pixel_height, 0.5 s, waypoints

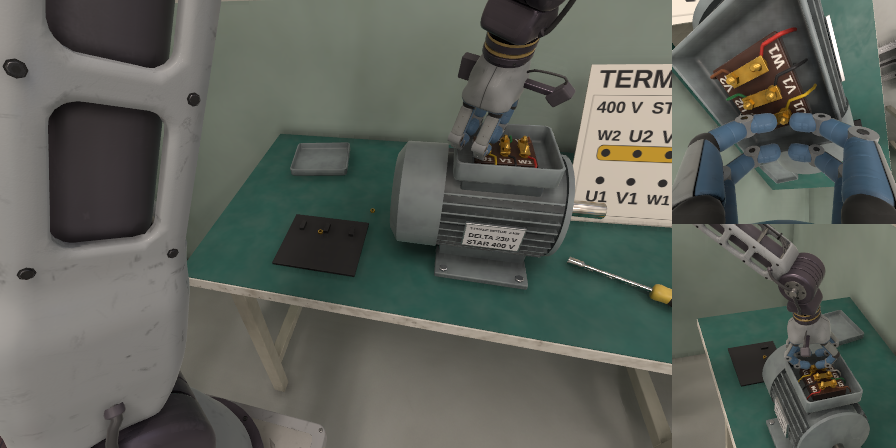R 203 306 503, 1 97 23, -62 19 -76, 12, tips 19 -14 130, 18 14 131, -18 12 130, -18 -12 130. Base. Camera 535, -5 68 73, 100 7 0

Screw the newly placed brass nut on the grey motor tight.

R475140233500483500501t500500500i500500500m500502501r500499500 B500500500
